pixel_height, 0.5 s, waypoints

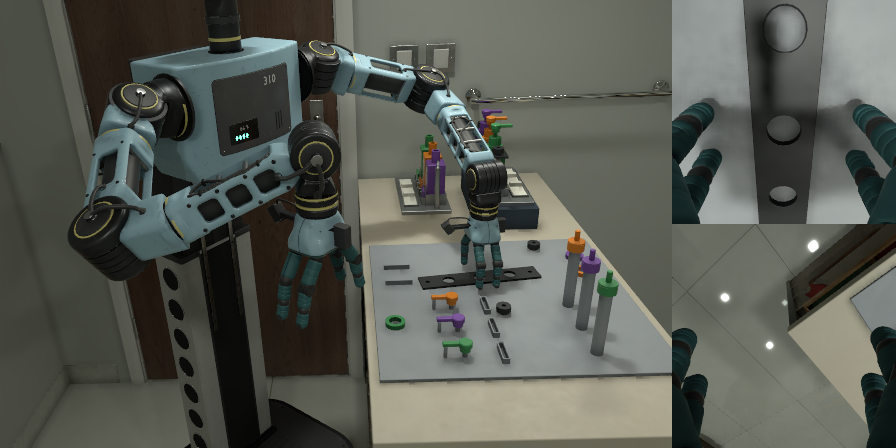R -40 472 767, 0 100 0, 63 0 78, 112, tips 19 -66 131, 19 66 131, -19 66 131, -19 -66 131. L 291 689 1195, -1 100 0, -12 0 99, 92, tips 18 54 131, 19 -55 132, -19 -54 132, -19 54 132. Base. Camera 720, -2 43 90, 100 4 0

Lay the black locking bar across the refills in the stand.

R321293247 L478270028500500500470t500485500i500514500m500513500r500486500 B500500500
